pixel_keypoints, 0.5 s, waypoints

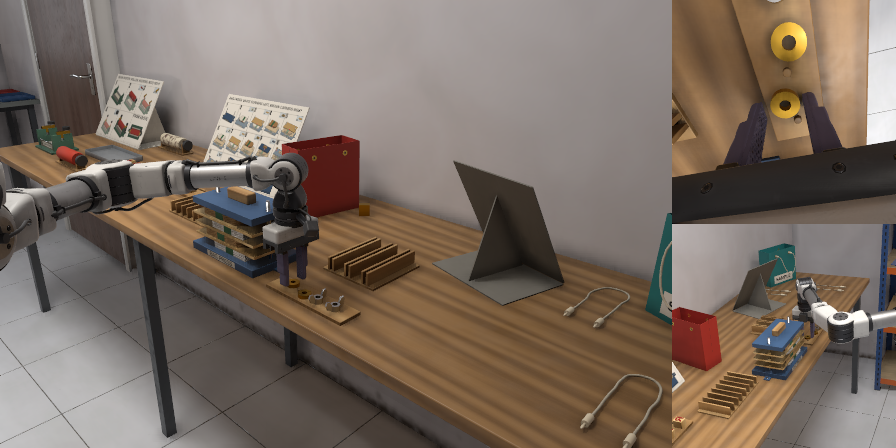R -89 109 1149, 1 94 34, -71 25 -66, 36. Base. Camera 550, -1 -93 -37

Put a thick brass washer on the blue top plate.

R454499502460577491453582512
